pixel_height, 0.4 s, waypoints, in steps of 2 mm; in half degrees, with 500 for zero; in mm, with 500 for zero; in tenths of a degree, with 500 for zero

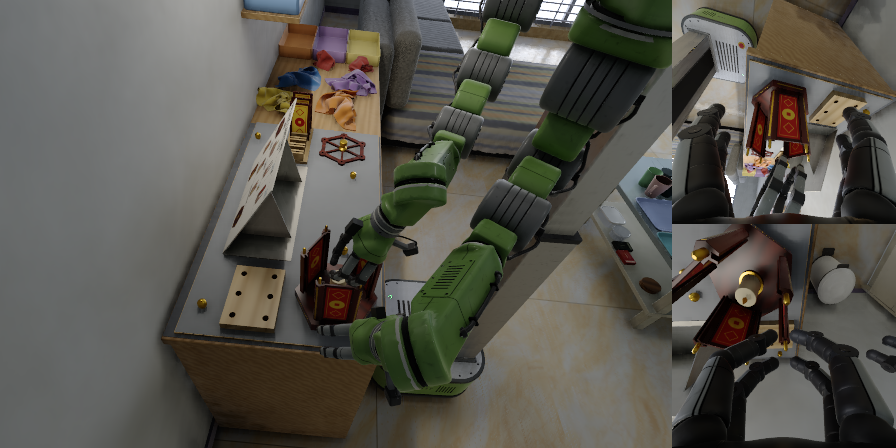R 63 599 426, -40 92 0, -5 -2 -100, 12, tips 19 -14 146, 18 14 146, -18 14 147, -18 -14 146. L 101 616 297, -10 87 49, -98 0 -20, 126, tips 18 74 147, 18 -74 147, -18 -74 147, -18 74 147. Base. Camera 1645, 6 74 67, 100 -8 0

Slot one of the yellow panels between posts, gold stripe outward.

R329209528500502483500t500500500i500500500m500500500r500500500 L362333514500500500500t500500500i500500500m500500500r500500500 B500500500
